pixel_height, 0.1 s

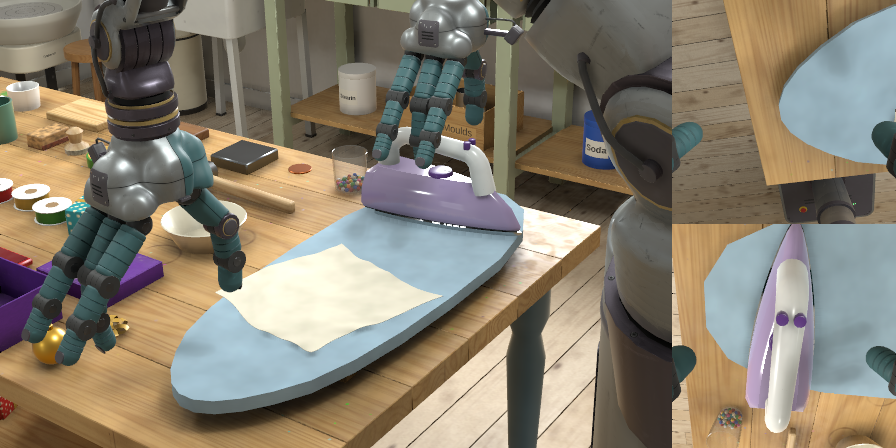R 158 660 1721, 0 100 0, -51 0 -86, 168, tips 0 -102 232, 37 164 206, 0 94 234, -37 164 206. L -241 689 1230, 0 100 0, 71 0 70, 167, tips 0 102 233, 37 -164 206, 0 -94 235, -37 -164 206. Camera 866, -2 43 90, 100 4 0

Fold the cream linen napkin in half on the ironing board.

R446119226500489500482t500508500i500499500m500487500r500499500 L171294180500516500484t500492499i500500500m500512500r500500500
